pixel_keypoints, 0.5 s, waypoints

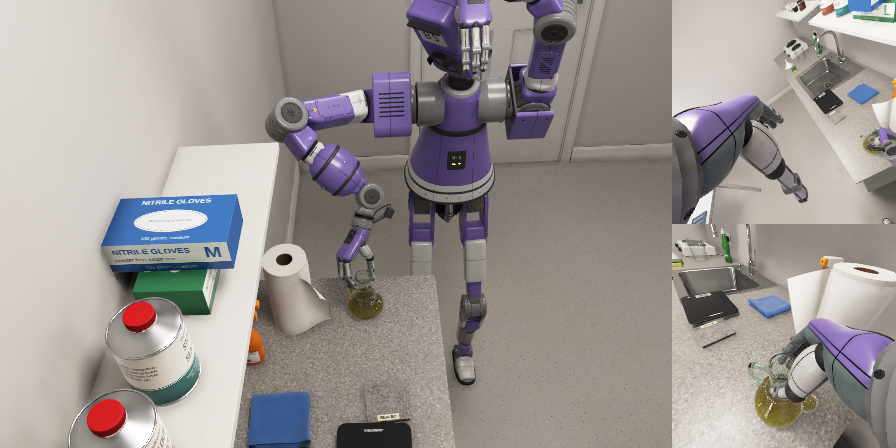R 71 149 1633, 33 89 30, -82 43 -37, 33, tips 15 21 124, 21 69 125, 3 69 126, -12 63 122. L 275 -361 1322, 7 73 68, 3 -68 73, 96, tips 15 12 123, 21 -106 124, 4 -106 125, -13 -107 122. Camera 1342, -7 -73 -68

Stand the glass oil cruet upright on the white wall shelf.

R508498476530556475518566478t502529491i499483495m501489497r500500500 L632163500
